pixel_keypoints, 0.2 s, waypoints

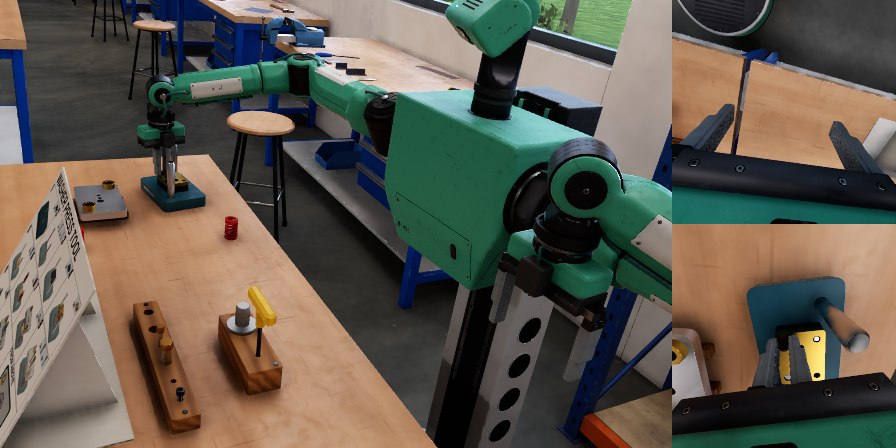R -459 -143 1664, -11 90 43, 76 -20 61, 12. L 236 137 751, -11 89 43, 51 43 -75, 110. Base. Camera 1592, 11 -89 -43

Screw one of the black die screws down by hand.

R326352500322417505330417496 L722538500 B500500500
